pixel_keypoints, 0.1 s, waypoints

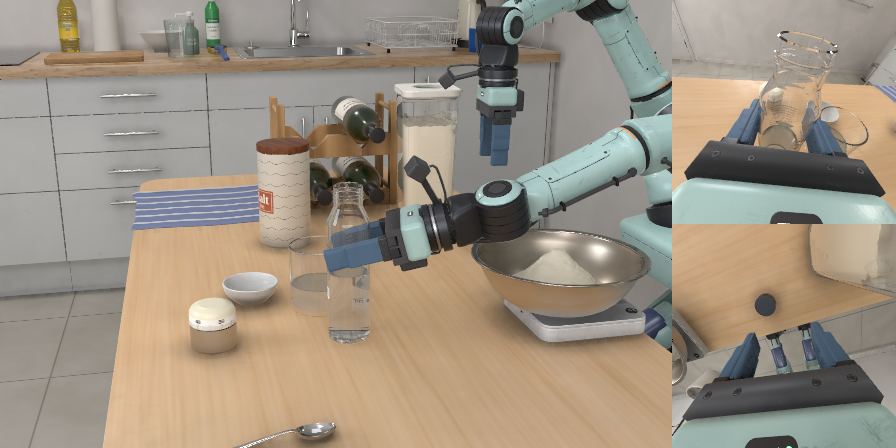R 283 -126 1458, 1 96 29, -6 -29 95, 72. L 1 35 1083, -96 24 14, 7 -29 95, 61. Camera 481, -1 -96 -29

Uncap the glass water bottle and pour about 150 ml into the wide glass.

R659293500661401500649385500 L587509500502528495497553504
